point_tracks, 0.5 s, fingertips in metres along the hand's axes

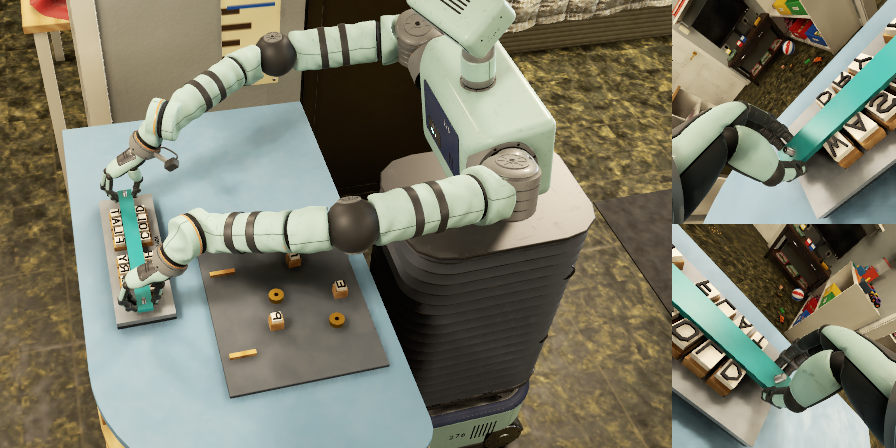R -440 -60 1762, -8 69 72, -96 15 -25, 23, tips 12 20 104, 18 56 105, 3 56 105. L -356 144 1575, -7 69 72, 96 -15 25, 23, tips 14 -22 105, 19 -57 105, 4 -58 105. Base. Camera 1308, 8 -69 -72
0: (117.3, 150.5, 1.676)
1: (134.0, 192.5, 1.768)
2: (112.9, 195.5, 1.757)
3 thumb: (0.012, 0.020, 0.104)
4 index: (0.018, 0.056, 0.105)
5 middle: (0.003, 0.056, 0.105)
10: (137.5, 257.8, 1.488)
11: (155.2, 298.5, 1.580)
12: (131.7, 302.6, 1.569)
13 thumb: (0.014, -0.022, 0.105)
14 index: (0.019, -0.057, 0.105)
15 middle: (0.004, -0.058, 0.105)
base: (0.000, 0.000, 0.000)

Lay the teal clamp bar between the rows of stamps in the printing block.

0: (117.4, 152.8, 1.679)
1: (130.5, 195.2, 1.769)
2: (116.7, 197.1, 1.762)
3 thumb: (0.016, 0.046, 0.095)
4 index: (0.017, 0.038, 0.099)
5 middle: (0.004, 0.047, 0.102)
10: (137.9, 260.2, 1.493)
11: (151.4, 301.4, 1.582)
12: (136.0, 304.1, 1.575)
13 thumb: (0.017, -0.048, 0.095)
14 index: (0.018, -0.041, 0.100)
15 middle: (0.004, -0.049, 0.102)
